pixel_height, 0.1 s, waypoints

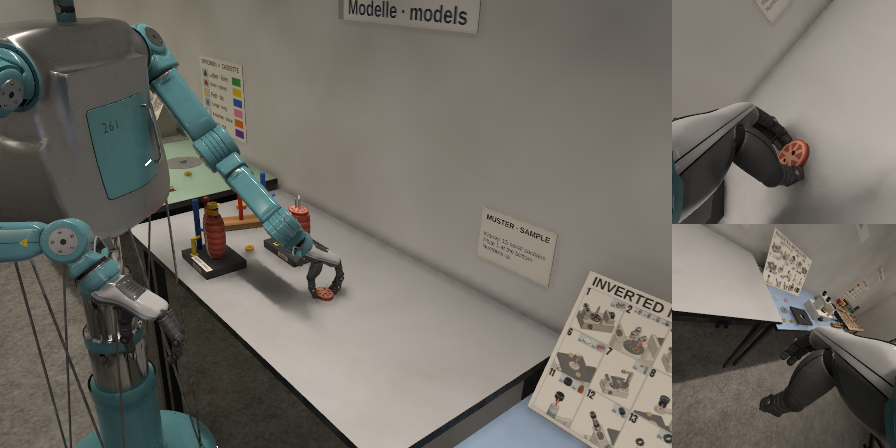R -301 574 777, 1 100 0, 97 -1 -24, 65, tips 15 7 125, 21 87 126, 4 87 125. L -21 735 1239, 1 100 0, -87 1 -50, 36, tips 14 -16 124, 22 -67 126, 4 -68 126. Base. Camera 750, 0 41 91, 100 0 0

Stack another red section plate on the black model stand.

R151348175500500499499t500501500i500499500m500500500 L325288019501500500486t501484497i499510497m500505498 B500500500
